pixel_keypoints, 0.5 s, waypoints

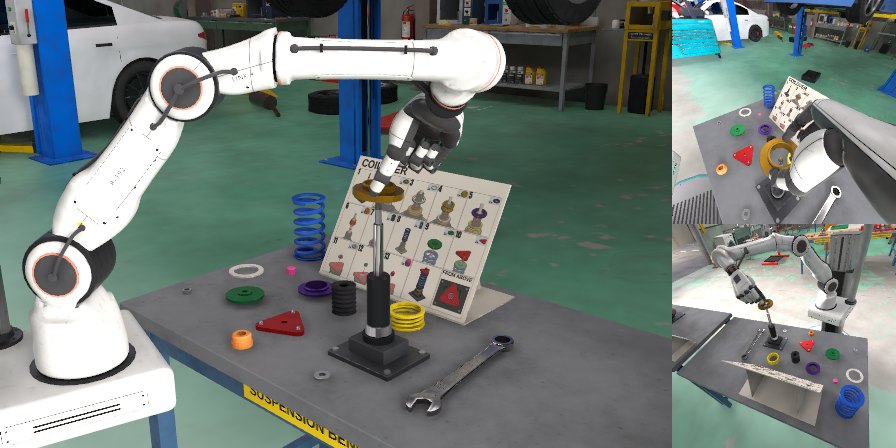R 76 -76 1303, -48 81 35, 19 -29 94, 37, tips 21 30 176, 22 113 178, 9 64 89, -14 61 79, -31 59 72. Camera 1391, -2 -95 -31

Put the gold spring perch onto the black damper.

R577516550542601555544589542t502516497i501485498m500500500r500500499l501500500
